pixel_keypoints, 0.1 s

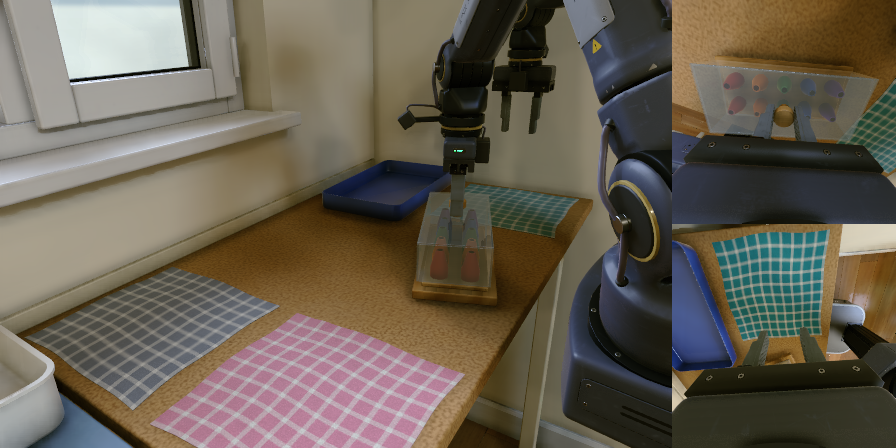R 382 -204 1014, 4 93 38, 82 18 -54, 45. L 203 -31 816, 4 93 37, 26 -37 89, 27. Base. Camera 397, -4 -93 -37

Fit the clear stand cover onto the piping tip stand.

R686264500 L624366498621467493620478503
